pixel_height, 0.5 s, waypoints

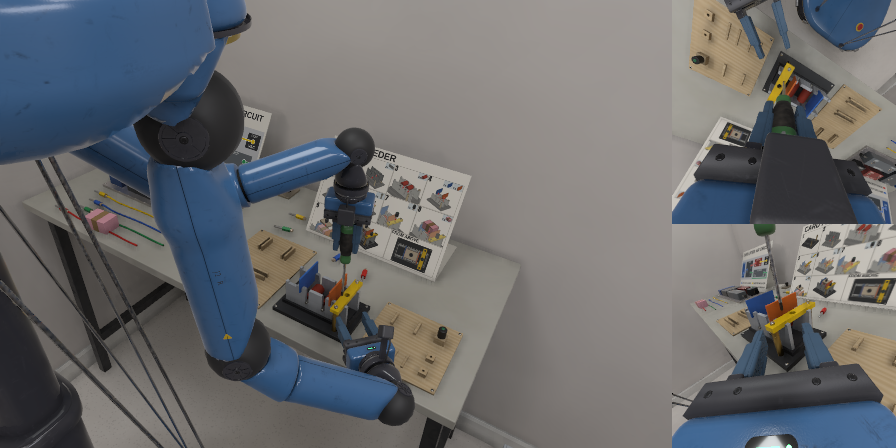R 78 766 733, -30 8 95, 95 0 30, 50. L 55 606 804, 0 100 0, -98 0 20, 30. Base. Camera 855, 3 57 82, 100 -5 0

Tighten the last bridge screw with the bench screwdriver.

R352321089500500500500 L361228247501457500490 B500500500
